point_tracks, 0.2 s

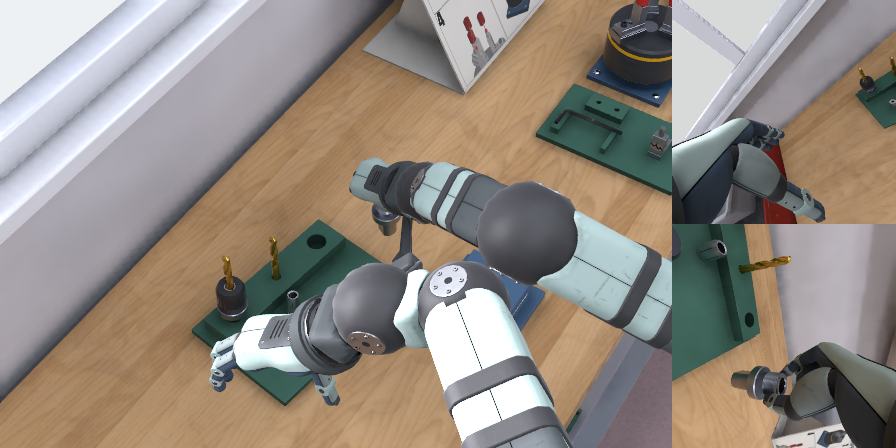R 68 -31 1472, 30 18 94, -85 -40 35, 11, tips 12 24 104, 12 58 105, 5 38 53, -8 36 47. L -51 143 1028, 2 64 77, 94 26 -24, 81, tips 13 10 103, 18 -89 104, 3 -89 105, -11 -90 102. Base. Camera 1229, -1 -64 -77
0: (360.8, 179.5, 1.360)
1: (396.6, 203.8, 1.467)
2: (376.4, 194.7, 1.478)
3: (0.012, 0.024, 0.104)
4: (0.012, 0.058, 0.105)
5: (0.005, 0.038, 0.053)
6: (-0.008, 0.036, 0.047)
10: (271.6, 302.7, 0.935)
11: (330.6, 395.4, 1.016)
12: (229.2, 363.3, 1.040)
13: (0.013, 0.010, 0.103)
14: (0.018, -0.089, 0.104)
15: (0.003, -0.089, 0.105)
16: (-0.011, -0.090, 0.102)
base: (0.000, 0.000, 0.000)

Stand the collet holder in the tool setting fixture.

0: (374.4, 180.6, 1.349)
1: (403.7, 203.1, 1.459)
2: (390.0, 197.6, 1.465)
3: (0.012, 0.038, 0.100)
4: (0.014, 0.045, 0.102)
10: (271.8, 302.7, 0.935)
11: (330.7, 395.3, 1.016)
12: (229.3, 363.1, 1.039)
